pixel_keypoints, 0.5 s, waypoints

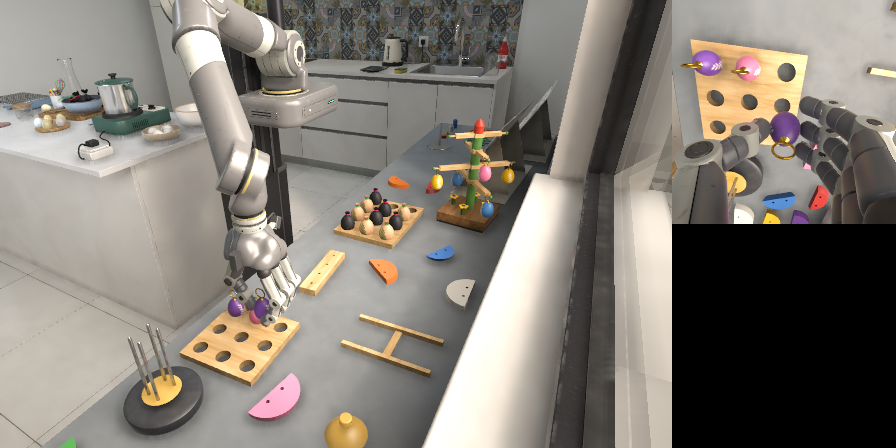R -146 157 837, 4 88 47, 93 15 -35, 32, tips 0 -27 175, 30 25 178, 0 28 178, -30 25 178. Base. Camera 1451, -3 -88 -48

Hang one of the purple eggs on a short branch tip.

R493429553488505551503512550t500502500i500501500m500496499r500501500 B500500500
